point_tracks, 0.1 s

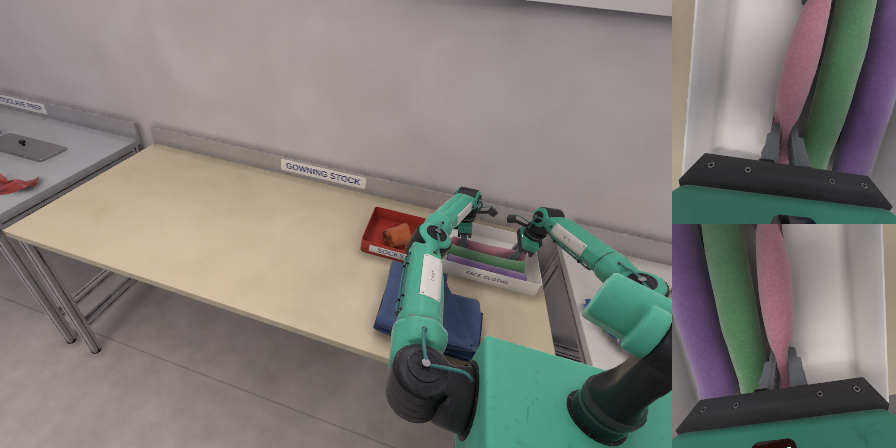R 655 121 1321, -24 67 71, 30 -64 71, 13. L 489 72 1360, 15 78 61, -30 62 -73, 12. Base. Camera 901, 7 -78 -62
0: (530.8, 234.6, 1.236)
1: (510.8, 258.4, 1.309)
2: (510.4, 252.3, 1.332)
10: (464.7, 217.1, 1.288)
11: (462.2, 244.6, 1.349)
12: (462.5, 239.1, 1.372)
base: (0.000, 0.000, 0.000)

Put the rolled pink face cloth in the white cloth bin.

0: (530.6, 234.7, 1.236)
1: (510.7, 258.1, 1.310)
2: (510.3, 252.9, 1.330)
10: (464.5, 217.3, 1.289)
11: (462.0, 244.6, 1.351)
12: (462.2, 239.8, 1.372)
